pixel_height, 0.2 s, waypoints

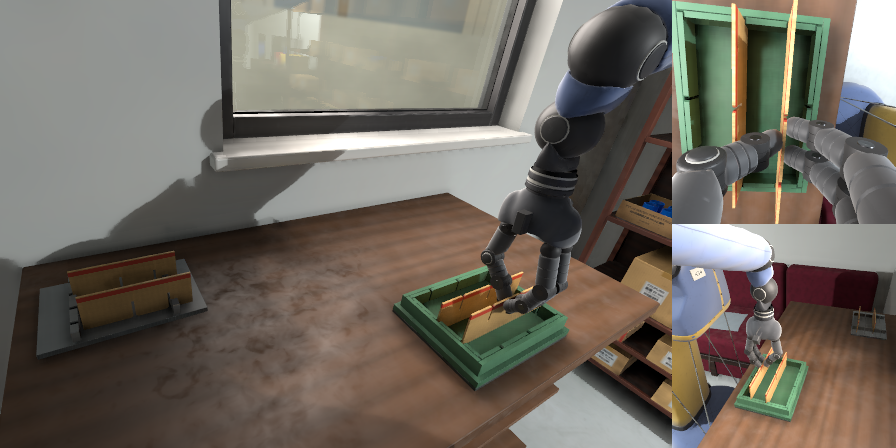R 320 345 473, 4 100 -4, 54 -5 -84, 0, tips 0 -12 176, 15 10 178, -15 9 178. Camera 447, 5 46 88, 99 -11 0

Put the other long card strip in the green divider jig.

R511295101t500507497i500495498m500494498
